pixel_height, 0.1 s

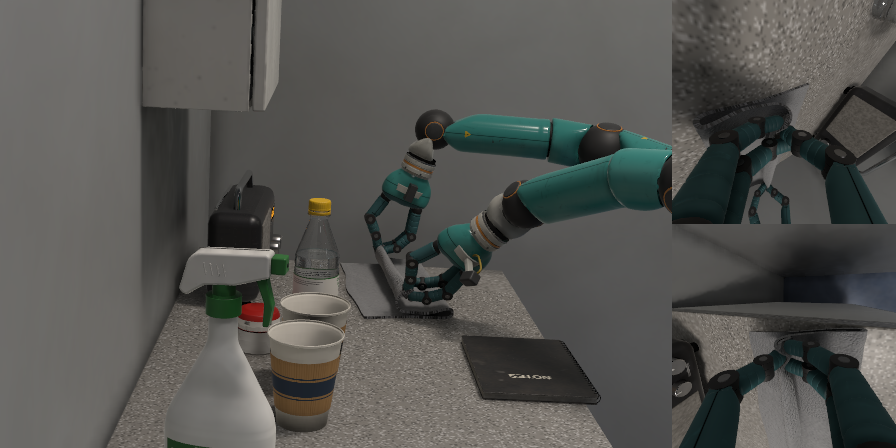R 110 455 1737, -35 94 1, 93 35 8, 0, tips 0 -7 143, 12 8 144, -12 8 144. L 146 453 1474, -65 68 34, -76 -61 -23, 0, tips 0 4 143, 12 -9 145, -12 5 141. Camera 503, 1 24 97, 100 -5 0

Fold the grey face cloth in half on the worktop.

R389237060500500500500t500525483i500480490m500480490 L421278063500499500500t500490495i500509497m500500500
